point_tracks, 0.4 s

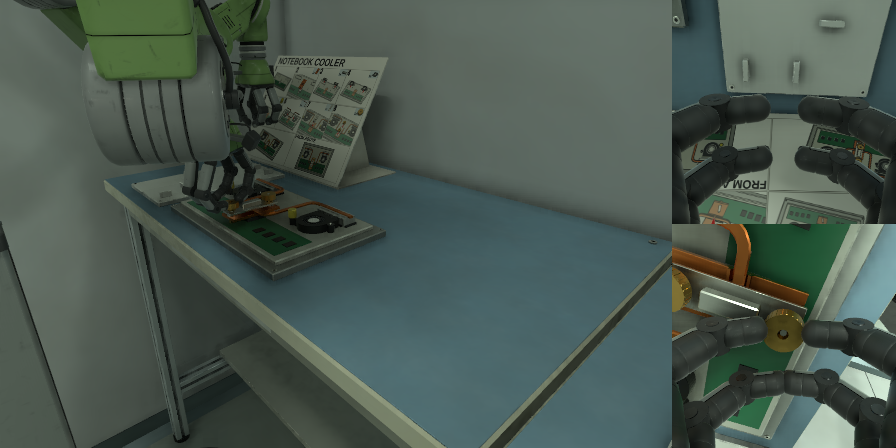R -187 -31 714, 2 88 48, -49 42 -76, 19, tips 20 -17 132, 18 18 129, -18 5 130, -18 -5 130. L -183 -231 1016, 1 92 39, -66 -28 69, 15, tips 18 15 130, 18 -16 131, -18 -15 130, -18 15 130. Base. Camera 283, -1 -92 -39
0: (211.4, 133.8, 0.657)
1: (230.5, 199.8, 0.729)
2: (214.6, 208.9, 0.700)
3: (0.020, -0.017, 0.132)
4: (0.018, 0.018, 0.129)
5: (-0.018, 0.005, 0.130)
6: (-0.018, -0.005, 0.130)
10: (253.3, 71.7, 0.969)
11: (253.8, 124.4, 1.028)
12: (261.8, 126.3, 1.004)
13: (0.018, 0.015, 0.130)
14: (0.018, -0.016, 0.131)
15: (-0.018, -0.015, 0.130)
16: (-0.018, 0.015, 0.130)
base: (0.000, 0.000, 0.000)

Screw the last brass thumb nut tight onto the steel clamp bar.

0: (217.0, 133.4, 0.662)
1: (239.6, 201.0, 0.724)
2: (225.8, 202.6, 0.723)
3: (0.018, 0.002, 0.119)
4: (0.017, -0.004, 0.118)
5: (-0.018, -0.018, 0.112)
6: (-0.018, 0.017, 0.112)
10: (253.4, 71.8, 0.970)
11: (253.8, 124.5, 1.028)
12: (261.9, 126.4, 1.004)
